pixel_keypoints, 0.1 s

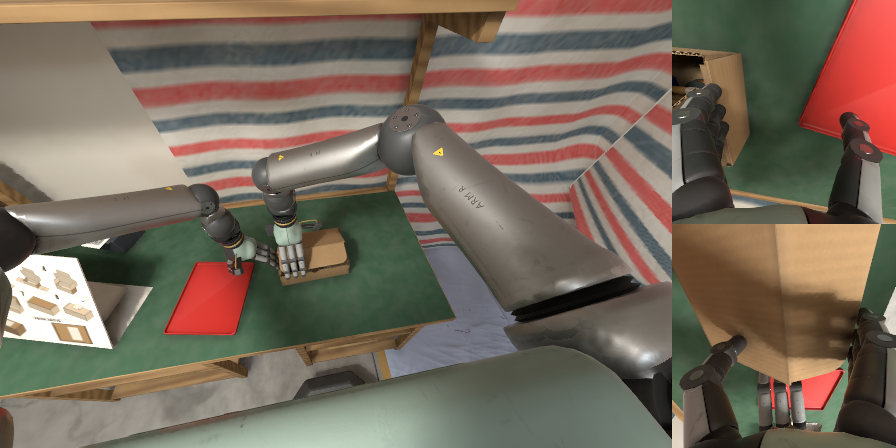R -134 89 710, 1 68 74, 20 72 -66, 113, tips 0 -51 145, 23 79 145, 0 79 144, -23 80 144. L -271 139 746, 11 62 78, -97 22 -4, 126, tips 0 73 145, 23 -72 146, 0 -72 147, -23 -72 146. Base. Head -10 50. Camera 1487, 0 -64 -77

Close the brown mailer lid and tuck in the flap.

R451505505456519500459564520t500500500i500498500m500495503r500498500 L404533506399568503439555506t500499500i500500501m500504501r500501500 B500500500
